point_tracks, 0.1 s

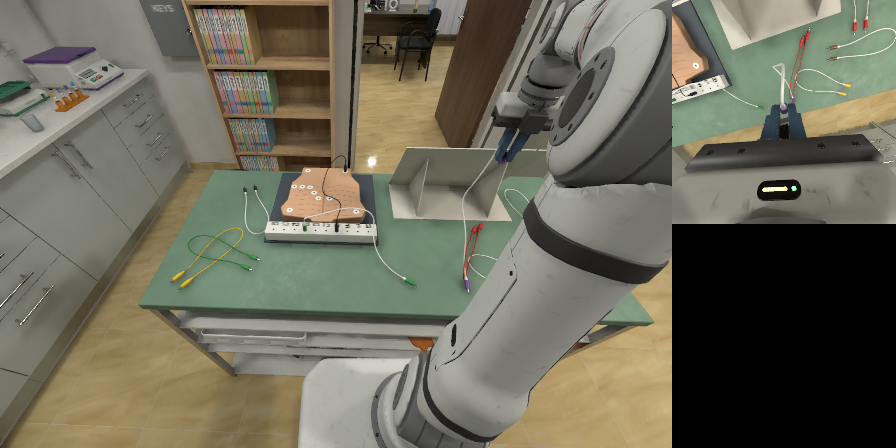R 365 -150 567, 3 63 78, 97 16 -17, 11. Base. Head 0 48. Camera 690, 0 -67 -74
0: (535.5, 98.0, 0.473)
1: (496.3, 152.6, 0.569)
2: (512.1, 154.2, 0.564)
base: (0.000, 0.000, 0.000)
head: (-0.001, 0.838)

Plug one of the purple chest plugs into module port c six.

0: (547.7, 79.3, 0.449)
1: (507.7, 139.9, 0.544)
2: (518.2, 141.0, 0.541)
